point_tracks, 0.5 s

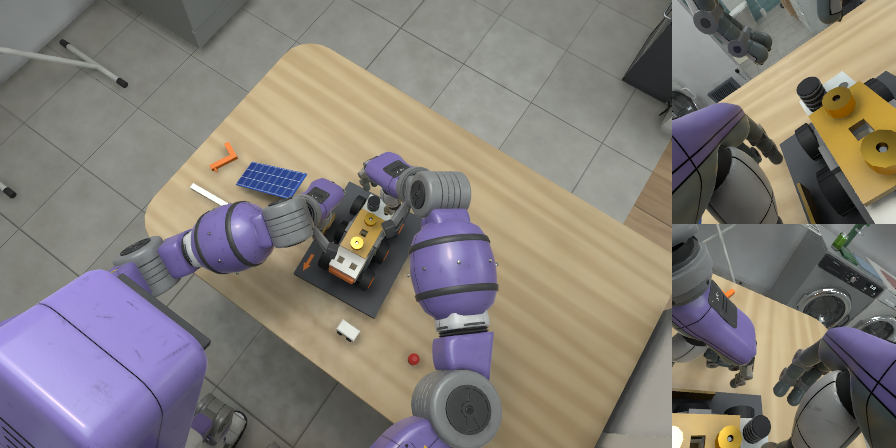R 80 -52 958, -1 35 94, -52 -80 29, 42, tips 15 18 124, 24 75 125, 6 75 125, -10 40 66. L -16 -15 1047, -1 34 94, -49 82 -30, 52, tips 15 -1 124, 15 -92 125, 6 -44 74, -10 -40 66. Base. Camera 1058, 0 -34 -94
0: (384.7, 165.8, 0.845)
1: (387.6, 208.4, 0.948)
2: (369.1, 181.9, 0.967)
3: (0.015, 0.018, 0.124)
4: (0.024, 0.075, 0.125)
5: (0.006, 0.075, 0.125)
6: (-0.010, 0.040, 0.066)
10: (326.8, 191.9, 0.934)
11: (318.0, 230.2, 1.036)
12: (335.5, 201.2, 1.058)
13: (0.015, -0.001, 0.124)
14: (0.015, -0.092, 0.125)
15: (0.006, -0.044, 0.074)
16: (-0.010, -0.040, 0.066)
base: (0.000, 0.000, 0.000)

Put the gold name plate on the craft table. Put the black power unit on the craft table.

0: (380.8, 165.1, 0.874)
1: (384.0, 206.2, 0.978)
2: (366.9, 180.2, 0.996)
10: (326.1, 193.6, 0.940)
11: (318.2, 231.6, 1.042)
12: (335.7, 202.6, 1.064)
14: (0.015, -0.093, 0.125)
